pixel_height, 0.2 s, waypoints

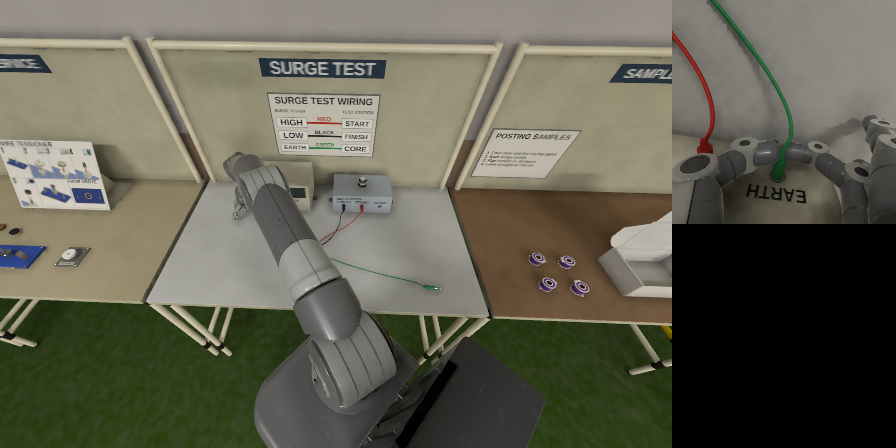R -348 861 808, -1 99 17, -100 0 -9, 1, tips 0 -16 157, 30 99 175, 0 9 160, -30 99 175. Base. Head -45 50. Camera 895, 0 76 64, 100 0 0

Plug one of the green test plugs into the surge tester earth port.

R257208033500499500499t500512494i500500500m500479487r500500500 E500500
